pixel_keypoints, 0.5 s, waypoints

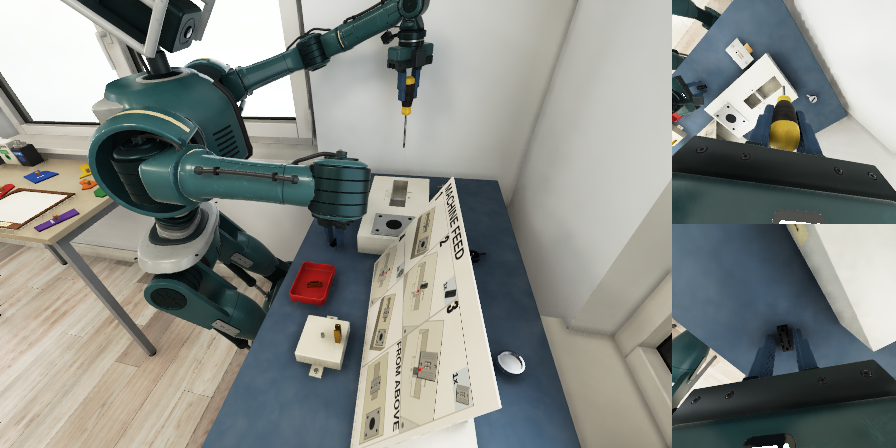R -3 44 861, 7 78 62, 79 34 -52, 26. L 199 -359 850, 7 78 62, 90 -32 30, 29. Base. Camera 577, -7 -78 -62

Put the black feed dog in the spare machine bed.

R495467495496517488500521504 L573233500573305495567307505 B500500500
